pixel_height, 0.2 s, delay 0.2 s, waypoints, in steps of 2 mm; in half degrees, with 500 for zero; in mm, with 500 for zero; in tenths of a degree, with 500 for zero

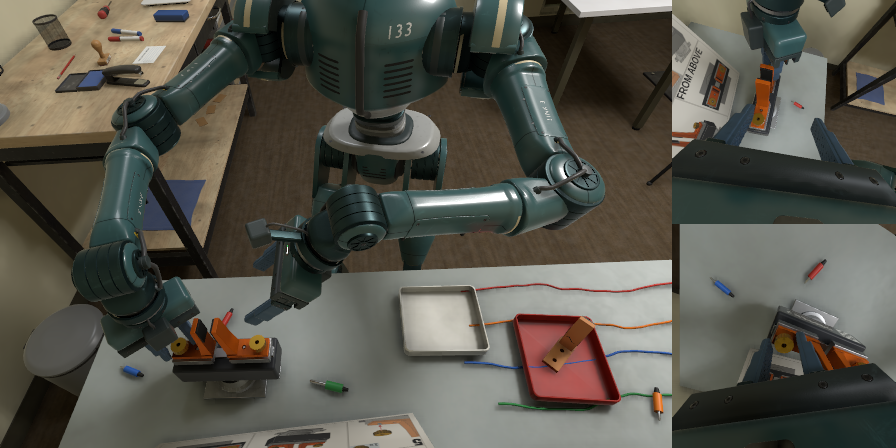R -288 568 251, 0 100 0, 81 0 59, 34. L -145 482 294, -70 71 0, 0 0 100, 80. Base. Camera 1502, -5 76 65, 100 7 0

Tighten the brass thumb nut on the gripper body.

R175342470500499500500 L258288510500500499500 B500500500
